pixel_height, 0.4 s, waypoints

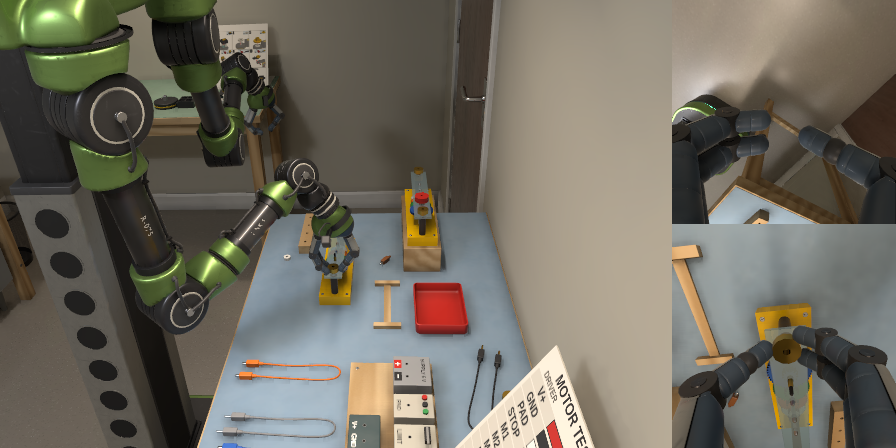R -44 751 1076, -2 100 2, -100 -3 8, 18, tips 0 -18 145, 12 16 147, -12 18 147. L -268 710 1789, 0 100 0, 89 0 46, 22, tips 0 20 130, 12 -19 130, -12 -19 131. Base. Camera 851, -3 51 86, 100 5 0

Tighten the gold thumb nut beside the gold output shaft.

R333265100498543500485t500504499i500496499m500494498 L264132142500500500501t500500500i500500500m500500500 B500500500
